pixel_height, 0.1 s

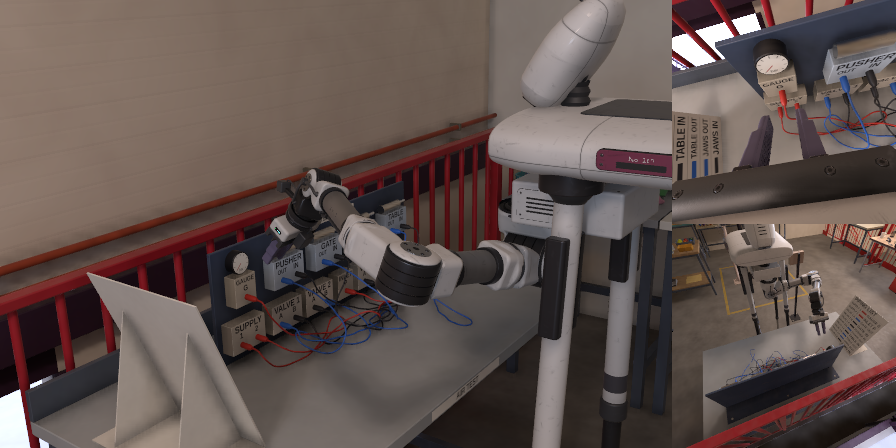R -156 545 1590, -51 77 39, 61 0 79, 28. Base. Camera 824, -1 29 96, 100 4 0

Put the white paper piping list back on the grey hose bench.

R273254279500500500500 B500527500
